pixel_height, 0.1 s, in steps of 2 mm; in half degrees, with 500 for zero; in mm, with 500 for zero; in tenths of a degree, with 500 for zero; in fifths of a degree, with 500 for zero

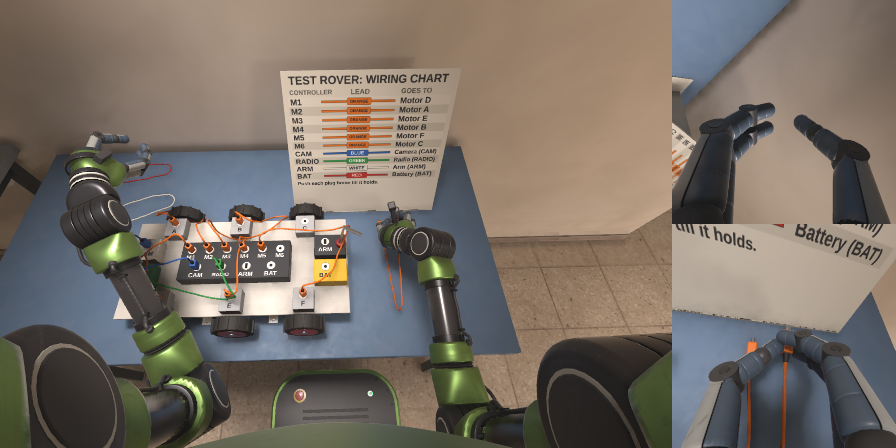R 166 781 468, 13 62 77, 94 -32 10, 0, tips 0 -8 144, 12 1 143, -12 15 147. L -443 526 498, 5 43 90, -76 -58 31, 21, tips 0 20 145, 12 -18 147, -12 -19 146. Base. Head -1 60. Camera 1647, 0 87 50, 100 0 0

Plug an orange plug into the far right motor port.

R387205456510484487500t500507497i500498499m500487495 L131145560500500500501t500500500i500500500m500500500 B500500500
